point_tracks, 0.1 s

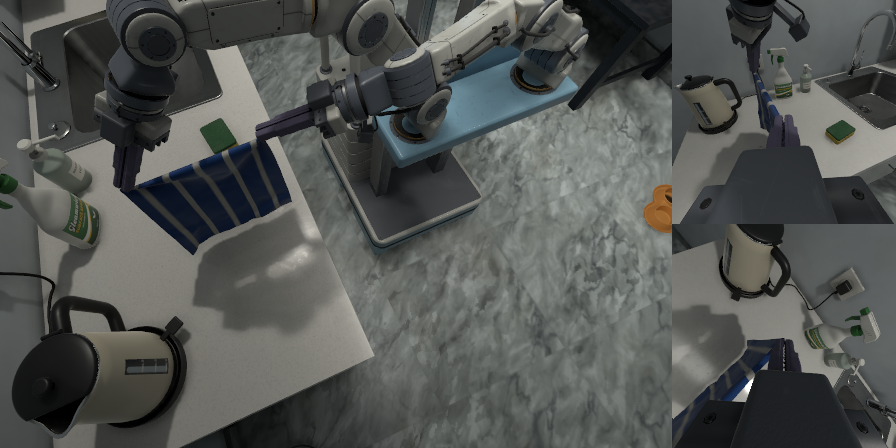R -326 -66 521, -49 63 61, -85 -50 -16, 2. L -119 -153 561, -92 23 30, -10 -91 39, 2. Camera 1630, -5 -39 -92
0: (133.0, 116.8, 0.448)
1: (130.1, 184.1, 0.523)
2: (116.8, 176.8, 0.520)
10: (329.7, 106.4, 0.525)
11: (263.1, 125.4, 0.566)
12: (263.3, 135.9, 0.557)

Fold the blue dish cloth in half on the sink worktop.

0: (133.0, 115.5, 0.450)
1: (130.5, 182.9, 0.525)
2: (115.3, 174.5, 0.521)
10: (328.9, 106.1, 0.526)
11: (262.3, 123.8, 0.567)
12: (262.2, 134.2, 0.558)
